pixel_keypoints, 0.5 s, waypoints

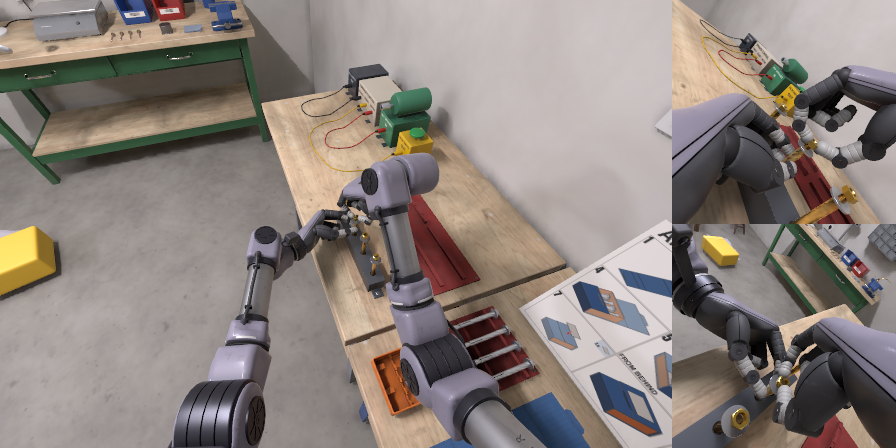R 49 -13 722, 0 62 78, -72 -54 43, 1, tips 14 34 108, 22 55 109, 5 44 66, -12 41 58, -27 38 54. L 41 7 742, 99 8 14, 2 78 -62, 5, tips 15 -39 123, 21 -58 125, 5 -59 125, -12 -43 56, -28 -41 51. Base. Head -16 52. Camera 1457, 0 -62 -78

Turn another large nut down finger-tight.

R522439496519497497520490496t503508497i499493496m500501498r500502498l500501498 L467497500516507503515499497t502486494i499509497m500507497r500500500l500500500 B500500500
